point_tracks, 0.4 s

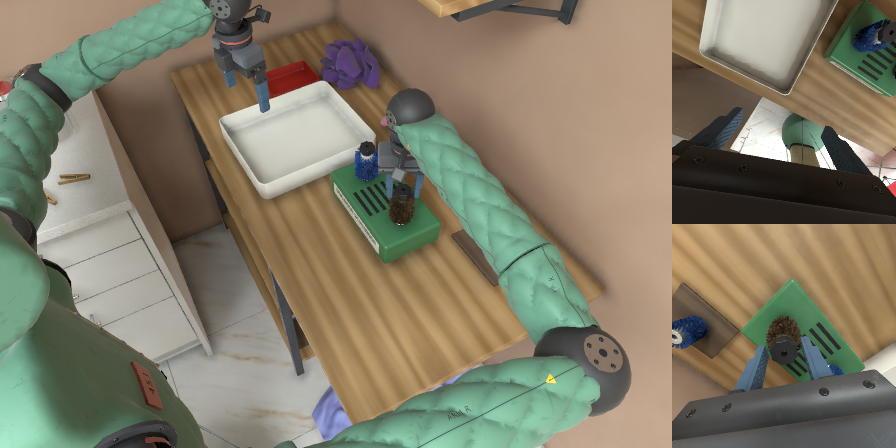R 143 -71 1088, 4 62 78, -100 -1 6, 46. L -187 -275 1076, 4 63 78, 67 56 -48, 110. Camera 974, -4 -62 -78
0: (406.2, 148.1, 0.994)
1: (418.0, 189.9, 1.086)
2: (386.7, 189.6, 1.090)
10: (235.2, 40.4, 0.983)
11: (265.0, 105.8, 1.045)
12: (228.5, 78.8, 1.108)

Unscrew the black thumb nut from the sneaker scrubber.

0: (406.3, 148.1, 0.994)
1: (416.7, 189.6, 1.086)
2: (388.2, 189.3, 1.090)
10: (235.3, 40.4, 0.983)
11: (265.0, 105.8, 1.045)
12: (228.5, 78.8, 1.108)
